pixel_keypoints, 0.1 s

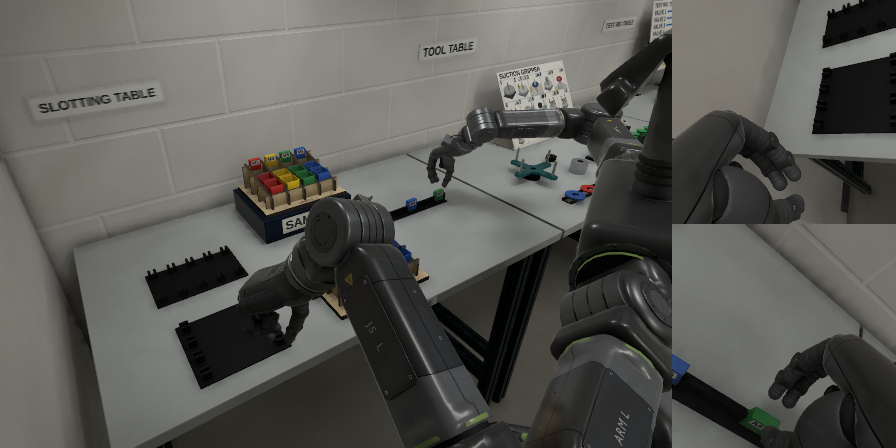R 308 -129 1256, 1 85 53, -54 -44 72, 22, tips 15 28 125, 24 65 126, 7 65 126, -10 40 66, -22 40 59. L -76 148 579, 1 85 53, 93 18 -31, 10, tips 15 -34 125, 24 -59 125, 6 -59 126, -10 -40 66, -21 -39 60. Base. Camera 634, -1 -85 -53

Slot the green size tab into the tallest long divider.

R608379506t500500500i500500500m500500500r500500500l500500500 L436554500452663501436655499t500500500i500500500m500500500r500500500l500500500 B500500500
